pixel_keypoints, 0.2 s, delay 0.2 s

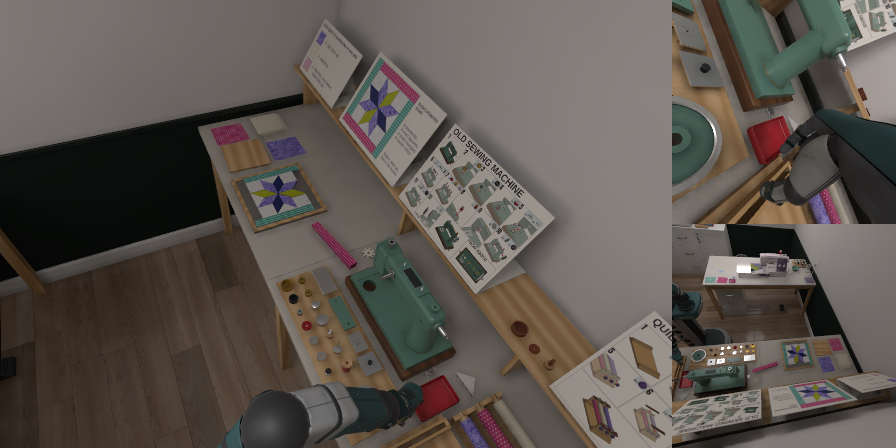R 188 486 1110, 13 77 62, 66 -54 53, 29, tips 15 16 124, 15 77 126, 7 43 74. Base. Camera 1247, 7 -66 -75

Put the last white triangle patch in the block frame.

R581735516575784513588760516t500500500i500500500m500500500 B500500500
